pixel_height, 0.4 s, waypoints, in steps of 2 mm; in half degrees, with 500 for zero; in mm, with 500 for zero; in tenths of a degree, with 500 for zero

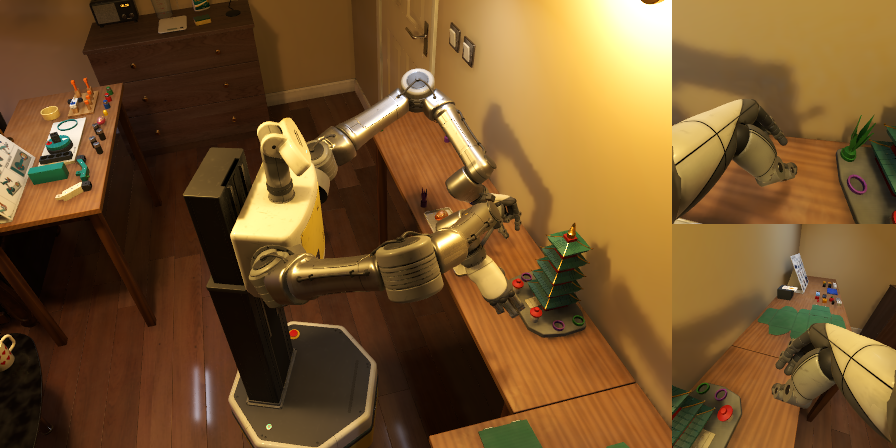R 349 1022 793, 49 87 11, 20 1 -98, 22, tips 15 31 134, 25 70 135, 6 69 135, -11 43 72. L 445 1117 1135, 31 86 -40, -78 0 -62, 18, tips 15 -27 134, 16 -75 135, 7 -47 80, -11 -44 71. Base. Camera 1995, -5 68 73, 100 8 0

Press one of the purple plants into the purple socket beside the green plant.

R511300486500500500500t500500500i500500500m500500500r500500500 L476198449500513500499t500500500i500500500m500500500r500500500 B500500500
